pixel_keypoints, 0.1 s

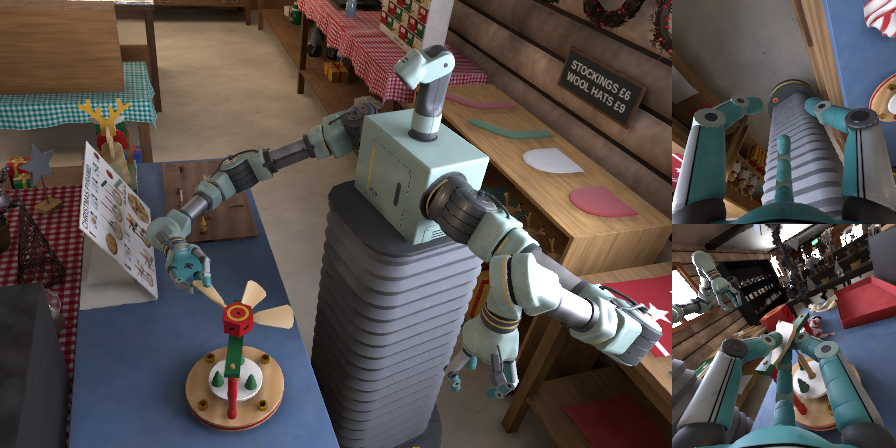R -288 137 1179, 56 46 -68, -48 86 19, 0, tips 0 -10 146, 5 4 146, -5 4 146. L 242 274 956, -12 80 59, -92 14 -37, 55, tips 0 36 147, 31 -18 147, -30 -18 147. Base. Camera 1066, 10 -80 -59

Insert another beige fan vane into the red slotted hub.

R348552498371586498366601499t500516491i482489487m518488486 L655661500618737501651723499t500501499i499500499m500500499 B500500500
